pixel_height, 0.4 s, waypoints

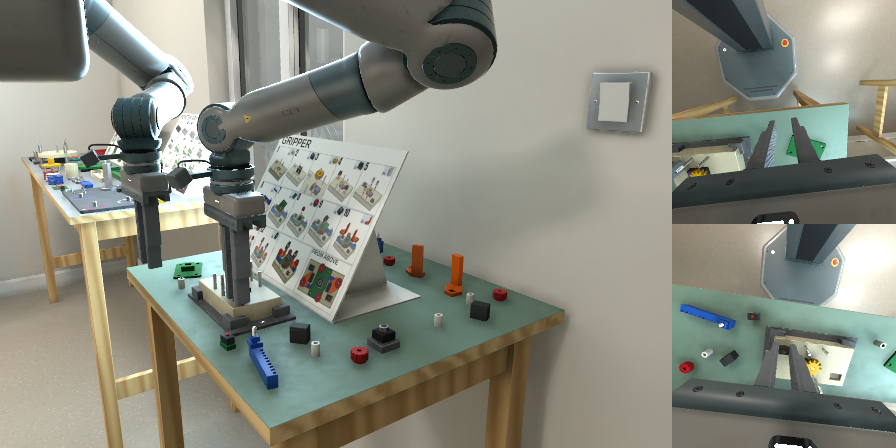R -156 316 774, 0 100 0, -56 0 83, 19. L -347 312 931, 0 100 0, -60 0 80, 28. Base. Camera 367, 0 25 97, 100 0 0

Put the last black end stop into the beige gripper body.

R237292051500500500515 L150258056 B500500500
